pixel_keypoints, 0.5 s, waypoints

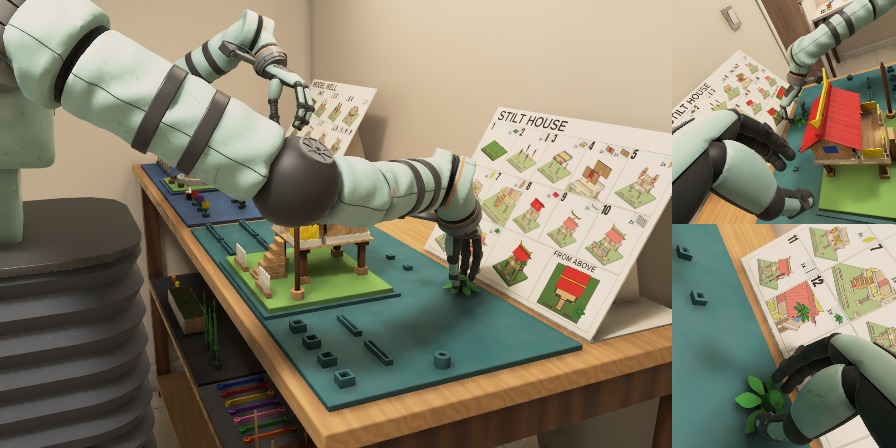R 196 83 987, 1 95 30, 57 -26 78, 29, tips 13 19 104, 20 61 105, 5 61 105. L -88 -181 1139, -6 100 -3, -88 -4 47, 30, tips 12 -18 105, 18 -61 105, 4 -60 106. Base. Camera 388, 0 -96 -28

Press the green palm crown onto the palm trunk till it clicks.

R628467500618584504629571496t500505500i500494500m500497500 L455250500438349501463348499t500499500i500500500m500500500 B500500500
